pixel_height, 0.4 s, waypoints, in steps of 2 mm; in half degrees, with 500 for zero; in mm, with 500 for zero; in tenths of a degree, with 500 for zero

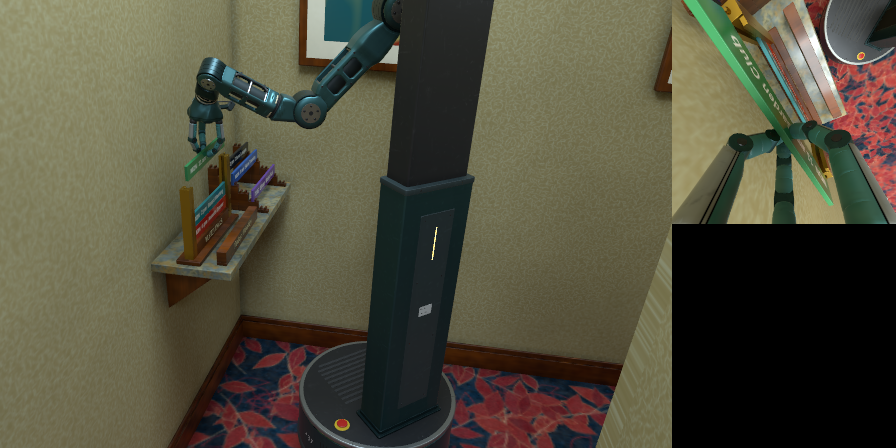R -349 475 1469, -10 100 2, 37 6 -93, 2, tips 0 -5 152, 14 8 152, -6 3 151. Base. Camera 1529, 2 42 91, 100 -5 0

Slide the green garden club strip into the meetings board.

R203150528500500500526t500525482i470482476m529483474 B500500500
